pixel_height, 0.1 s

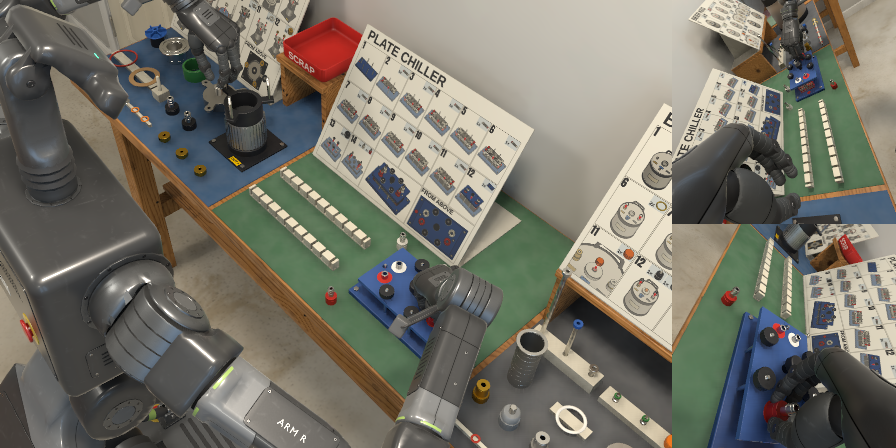R 166 1027 714, 16 98 8, -35 -2 94, 10, tips 15 33 124, 23 58 125, 6 57 125, -10 43 56, -22 42 51. L -218 838 1110, 0 100 0, -87 0 49, 14, tips 15 -32 124, 24 -61 126, 6 -61 125, -10 -40 66, -21 -39 59. Base. Camera 1103, 0 75 67, 100 0 0

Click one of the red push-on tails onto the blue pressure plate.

R433317068499500500490t502518494i498492497m500491496r500500500l501499500 L216076264500500500500t500500500i500500500m500501500r500500500l500500500 B500500500
